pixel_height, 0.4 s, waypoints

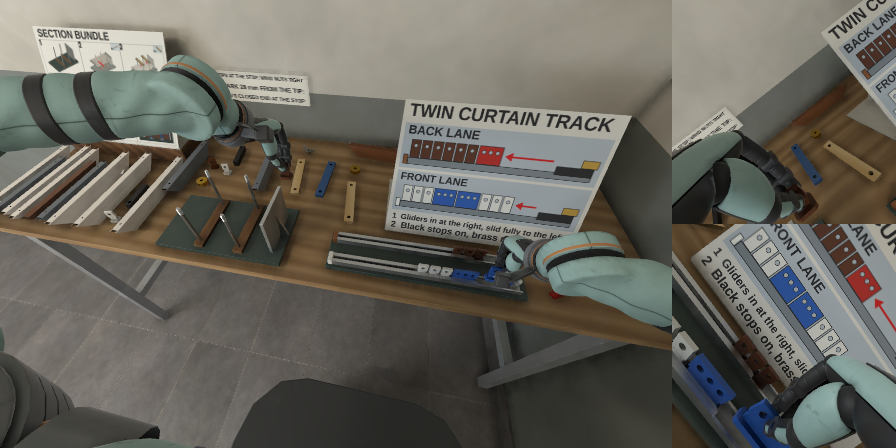R 320 476 257, 9 100 -3, 15 2 99, 0, tips 12 33 104, 18 43 105, 3 43 104. L -105 321 397, 20 98 -3, -24 2 -97, 0, tips 13 -34 104, 18 -46 105, 4 -47 105. Base. Head 12 46. Camera 545, -2 78 62, 100 2 0

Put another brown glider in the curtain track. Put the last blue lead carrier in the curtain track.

R500270062500500500500t501505499i500496498m500498499 L283164224500500500499t501491497i500507497m500503499 B500500500 E501500
